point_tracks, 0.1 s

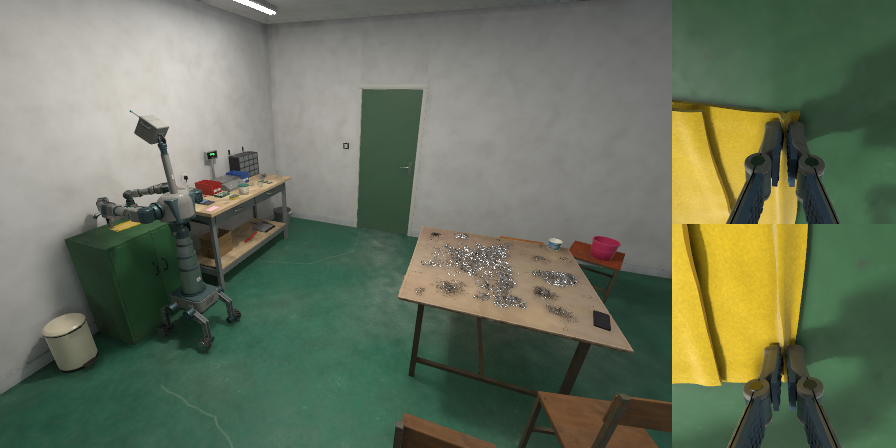R -1769 -50 2724, -1 92 40, -91 -17 38, 4. L -1851 22 2554, 0 92 40, -92 -16 37, 4. Base. Camera 1958, 1 -92 -39
0: (130.1, 204.5, 2.677)
1: (134.5, 217.6, 2.720)
2: (132.7, 217.1, 2.729)
10: (105.9, 212.1, 2.506)
11: (109.2, 225.4, 2.559)
12: (111.1, 225.9, 2.550)
base: (0.000, 0.000, 0.000)

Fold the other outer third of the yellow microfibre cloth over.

0: (130.2, 204.5, 2.677)
1: (134.5, 217.6, 2.721)
2: (133.0, 217.2, 2.728)
10: (105.9, 212.2, 2.506)
11: (109.4, 225.6, 2.557)
12: (111.0, 226.0, 2.550)
